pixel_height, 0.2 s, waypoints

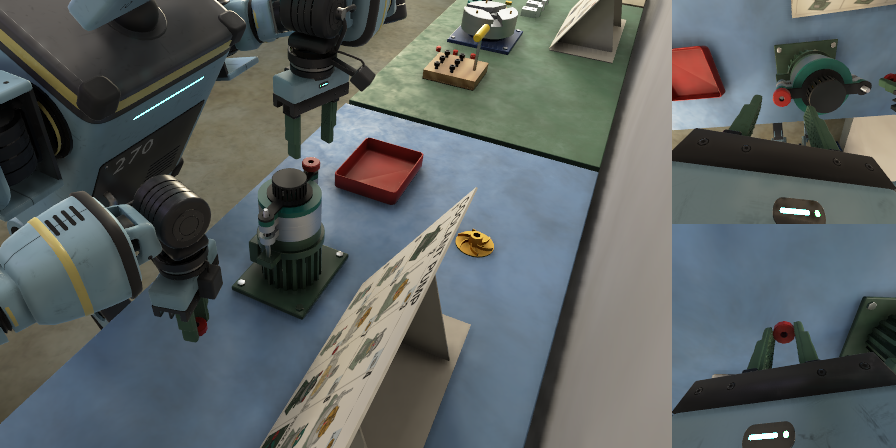R -183 636 524, 1 100 0, 21 0 98, 28. L -25 471 756, -1 100 0, -71 -1 -70, 60. Base. Camera 707, 2 65 76, 100 -3 0

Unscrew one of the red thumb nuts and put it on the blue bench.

R194343034500505500472 L310141236500500500500 B500500500
